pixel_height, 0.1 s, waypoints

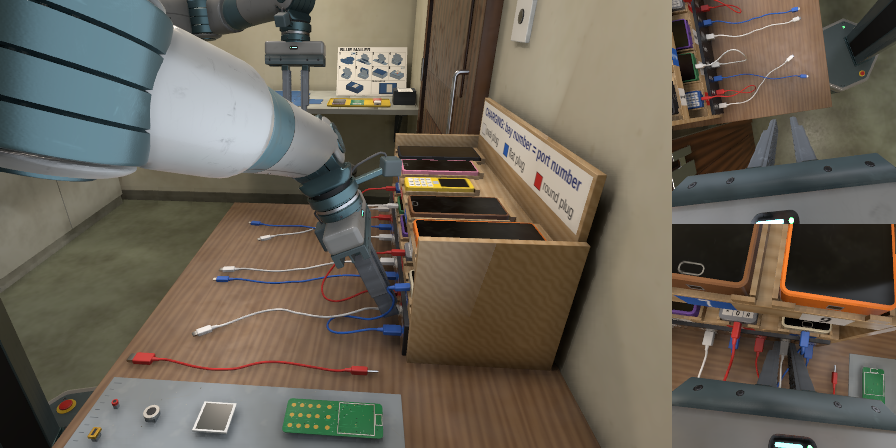R 77 381 494, 42 91 -3, -8 0 -100, 15. L -92 207 945, -2 98 -21, -100 0 8, 24. Camera 416, 0 45 89, 100 0 0

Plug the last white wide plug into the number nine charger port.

R386302034501499500507 L295119209
